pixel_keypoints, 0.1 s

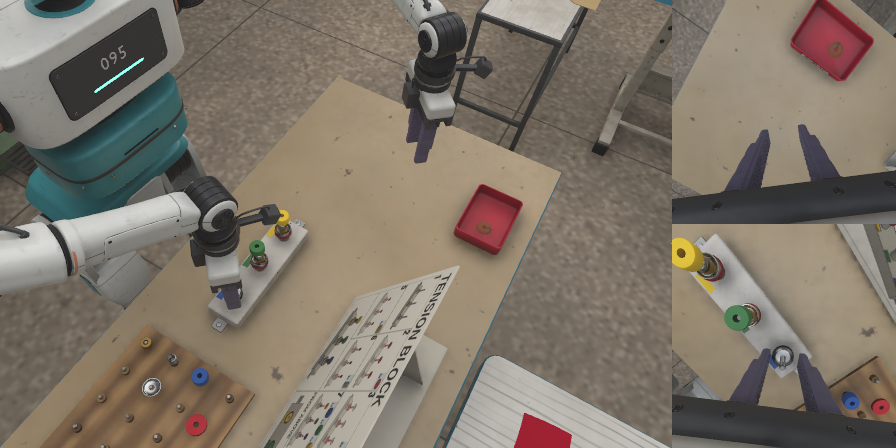R -186 118 956, -4 56 83, 22 81 -54, 43. L 161 -153 1062, -3 56 83, 21 81 -54, 44. Base. Camera 915, 3 -56 -83

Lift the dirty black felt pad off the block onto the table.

R388548506395577505399622505 L590316500
